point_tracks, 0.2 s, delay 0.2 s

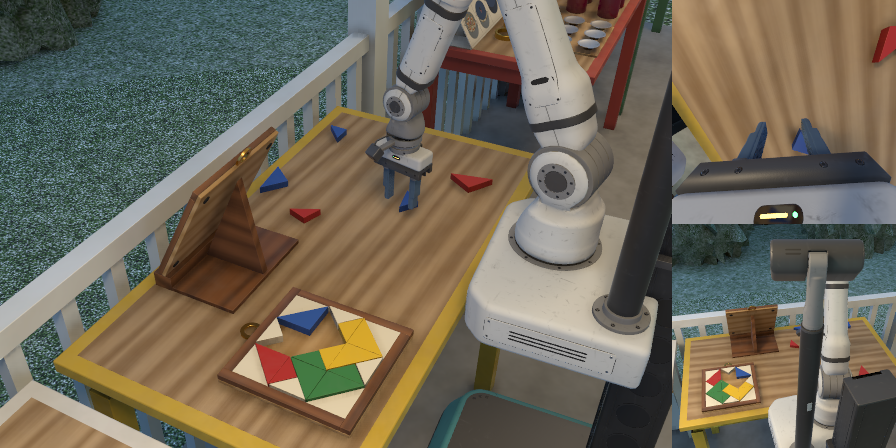R 134 -56 1551, 1 80 60, -77 -38 52, 49. Base. Camera 960, -1 -80 -60
0: (402.7, 145.7, 1.479)
1: (413.7, 202.1, 1.533)
2: (386.5, 190.1, 1.569)
base: (0.000, 0.000, 0.000)

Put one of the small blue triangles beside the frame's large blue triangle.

0: (412.2, 131.8, 1.534)
1: (424.8, 184.3, 1.595)
2: (394.0, 177.5, 1.617)
